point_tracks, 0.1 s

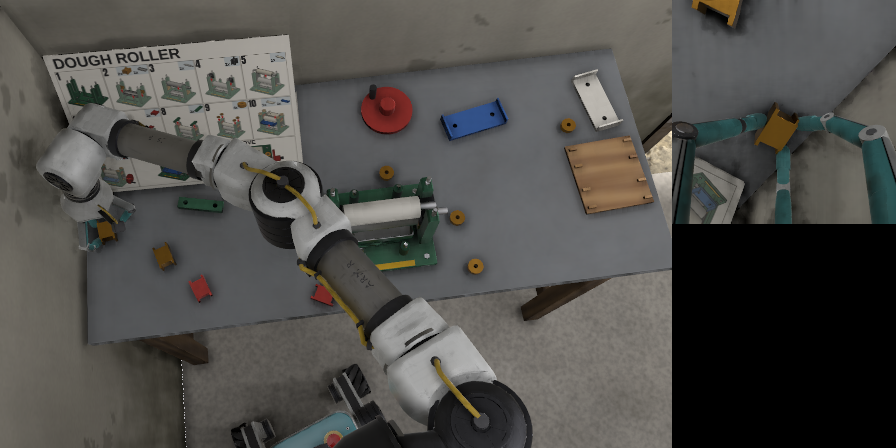R -458 14 1217, -18 37 91, -93 24 -28, 32, tips 0 -27 201, 17 10 200, -18 10 200. Base. Camera 1179, 0 -31 -95
0: (89.8, 206.0, 1.107)
1: (114.6, 226.8, 1.224)
2: (86.9, 233.2, 1.209)
3: (0.000, -0.027, 0.201)
4: (0.017, 0.010, 0.200)
5: (-0.018, 0.010, 0.200)
base: (0.000, 0.000, 0.000)

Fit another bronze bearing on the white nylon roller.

0: (90.4, 201.7, 1.087)
1: (111.7, 224.2, 1.202)
2: (91.5, 228.8, 1.192)
3: (0.000, -0.006, 0.195)
4: (0.014, -0.005, 0.197)
5: (-0.015, -0.006, 0.196)
